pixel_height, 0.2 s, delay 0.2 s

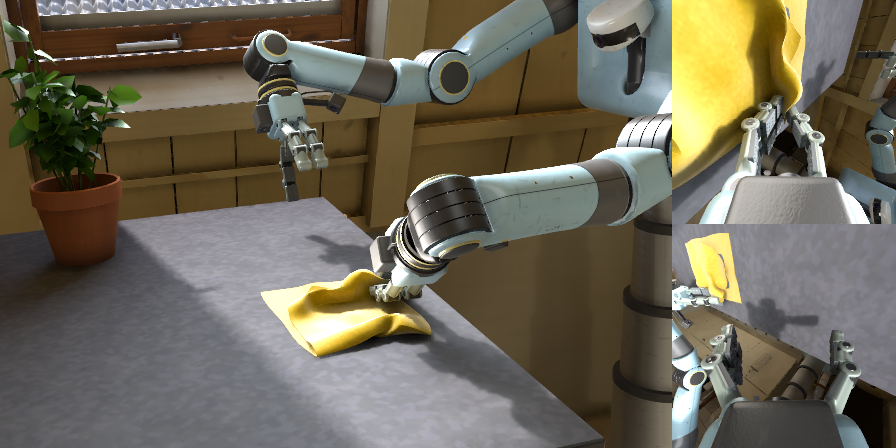R -64 293 1208, 22 82 -53, -31 58 76, 104. L 47 357 943, -23 58 78, -12 -81 57, 3. Camera 380, -1 28 96, 100 5 0

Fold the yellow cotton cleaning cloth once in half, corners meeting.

R302185087500500500500 L386281023500500500497
